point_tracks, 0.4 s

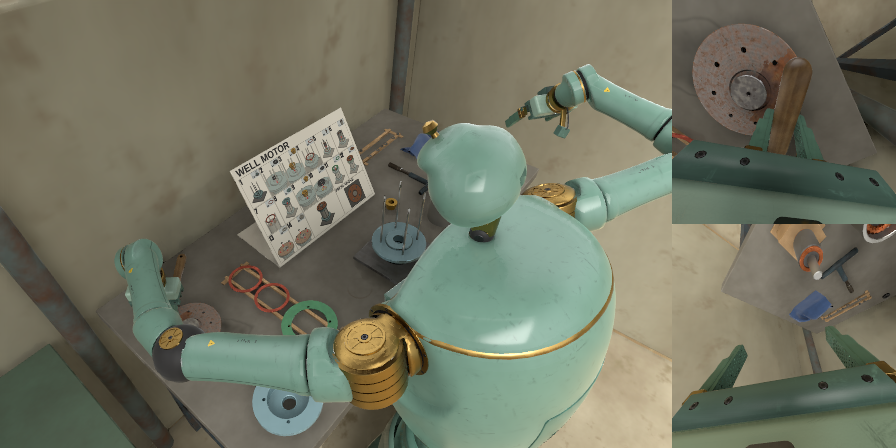R 533 -288 1209, -14 14 98, -97 18 -17, 110. L -412 222 1069, 1 71 71, -100 4 -3, 29. Base. Camera 952, -1 -71 -70
0: (555.9, 100.5, 1.092)
1: (549.2, 115.2, 1.220)
2: (506.9, 121.8, 1.198)
10: (151.0, 284.4, 0.984)
11: (155.8, 314.7, 1.068)
12: (176.2, 313.9, 1.069)
base: (0.000, 0.000, 0.000)

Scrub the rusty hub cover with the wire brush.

0: (555.3, 100.3, 1.092)
1: (548.7, 115.1, 1.220)
2: (506.4, 121.8, 1.199)
10: (151.4, 282.6, 0.994)
11: (161.8, 313.8, 1.076)
12: (170.6, 311.3, 1.081)
